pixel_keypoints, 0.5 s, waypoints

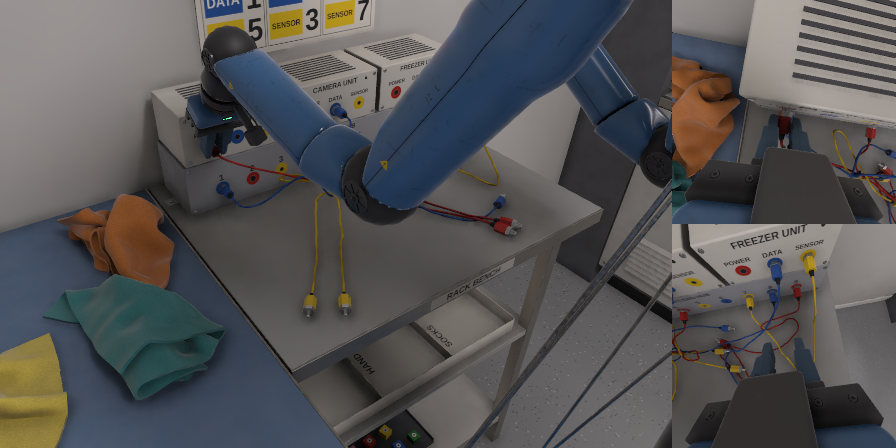R 267 -262 1116, -32 42 85, 82 -32 47, 29. L -214 -136 992, -28 48 83, 82 -32 47, 18. Base. Camera 629, 2 -81 -59

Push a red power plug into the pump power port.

R666239503624306503641298503 L383315503381379499371383507 B501500499
